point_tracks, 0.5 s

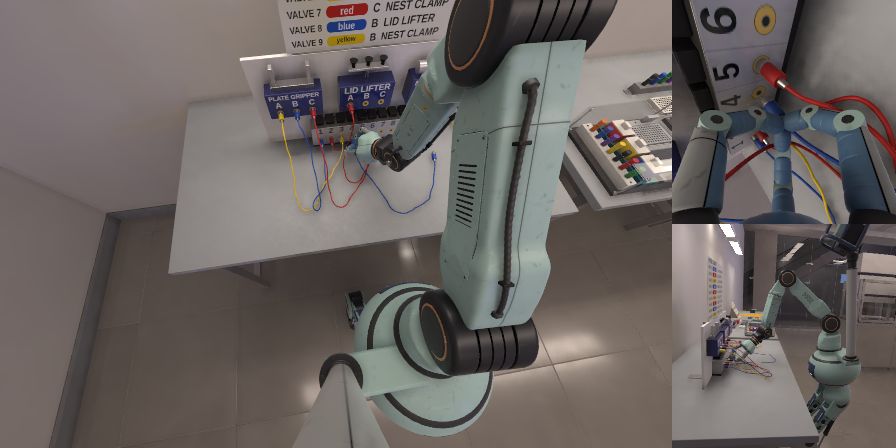R 62 -271 777, -41 -36 84, -16 93 32, 0, tips 0 -8 131, 8 3 133, -7 2 134. Base. Head -9 68. Camera 661, 0 -37 -93
0: (372.1, 147.5, 0.676)
1: (353.5, 141.8, 0.773)
2: (352.4, 148.0, 0.780)
3: (0.000, -0.008, 0.131)
4: (0.008, 0.003, 0.133)
5: (-0.007, 0.002, 0.134)
base: (0.000, 0.000, 0.000)
head: (-0.160, 1.189)

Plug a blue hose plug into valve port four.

0: (370.8, 143.5, 0.682)
1: (352.5, 138.4, 0.780)
2: (351.4, 144.4, 0.786)
3: (0.000, -0.003, 0.128)
4: (-0.004, -0.003, 0.124)
5: (0.006, -0.003, 0.125)
